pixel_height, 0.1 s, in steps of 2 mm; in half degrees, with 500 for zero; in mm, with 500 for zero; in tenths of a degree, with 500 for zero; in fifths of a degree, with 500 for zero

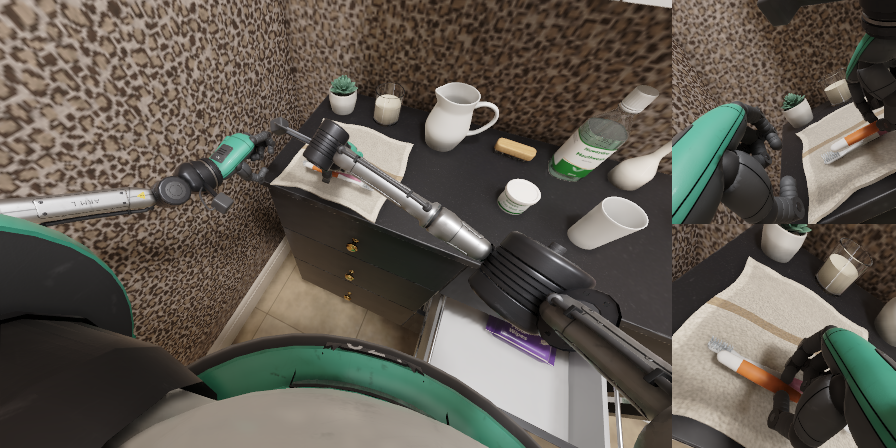R -16 474 435, -15 99 6, 44 1 90, 2, tips 18 33 107, 19 56 108, 6 45 63, -10 43 56, -22 41 51. L -158 427 433, 44 77 46, -35 62 -70, 18, tips 16 -24 106, 17 -70 107, 7 -43 74, -10 -40 66, -22 -40 59. Base. Head 14 55. Camera 1352, -1 85 52, 100 1 0

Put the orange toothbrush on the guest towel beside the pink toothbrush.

R327174434501500500498t500505498i501495497m500500500r500500500l500500500 L270161463t500500500i500500500m500500500r500500499l500500500 B500500500 E499499
